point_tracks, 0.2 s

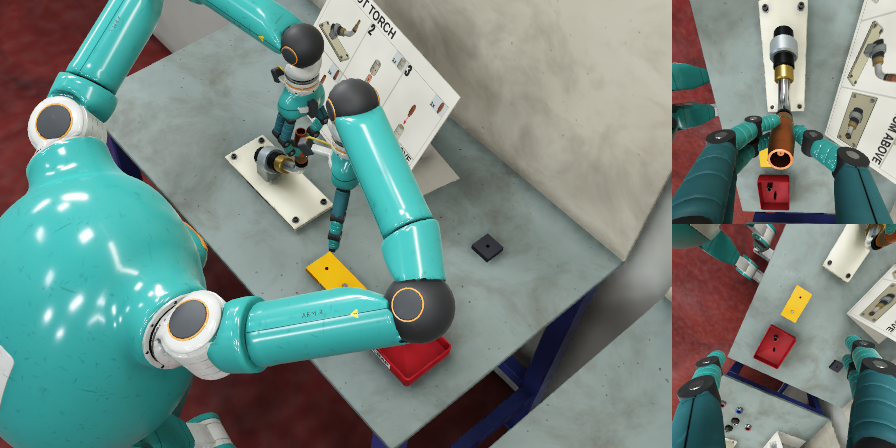R 20 -29 1411, -1 59 81, 31 -77 56, 126, tips 0 -75 146, 12 74 147, -12 74 147. L -65 -152 1632, -4 61 79, 82 -43 37, 13, tips 0 16 144, 12 -12 146, -12 -16 146. Base. Camera 2233, 2 -58 -81
0: (349.6, 156.6, 1.314)
1: (333.3, 240.6, 1.370)
2: (360.9, 171.9, 1.453)
3: (0.000, -0.075, 0.146)
4: (0.012, 0.074, 0.147)
5: (-0.012, 0.074, 0.147)
10: (300.7, 94.6, 1.537)
11: (307.6, 137.8, 1.638)
12: (292.7, 144.9, 1.626)
13: (0.000, 0.016, 0.144)
14: (0.012, -0.012, 0.146)
15: (-0.012, -0.016, 0.146)
base: (0.000, 0.000, 0.000)

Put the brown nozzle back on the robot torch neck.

0: (350.0, 156.5, 1.314)
1: (333.6, 240.4, 1.370)
2: (361.3, 171.8, 1.452)
3: (0.000, -0.074, 0.146)
10: (301.4, 97.3, 1.543)
11: (305.1, 141.6, 1.642)
12: (296.1, 145.9, 1.635)
13: (0.000, -0.014, 0.127)
14: (0.012, 0.010, 0.135)
15: (-0.012, 0.012, 0.132)
